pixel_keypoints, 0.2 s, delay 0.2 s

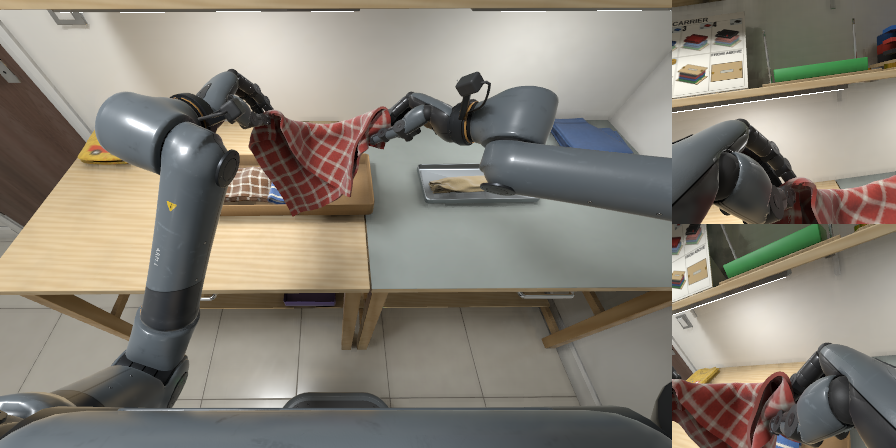R 75 -164 517, -82 34 46, -1 -81 58, 0, tips 16 38 124, 24 52 125, 6 52 125, -14 42 56. L -125 -187 496, 47 8 88, 23 95 -21, 0, tips 16 -43 121, 25 -59 125, 6 -59 125, -14 -42 57. Base. Head 0 54. Camera 653, 0 -58 -81

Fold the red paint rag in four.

R602272406539351451539341452t506540478i498479490m500482489r500500500 L375338626435382580434372581t505471485i498519492m500518490r500501500 B500500500
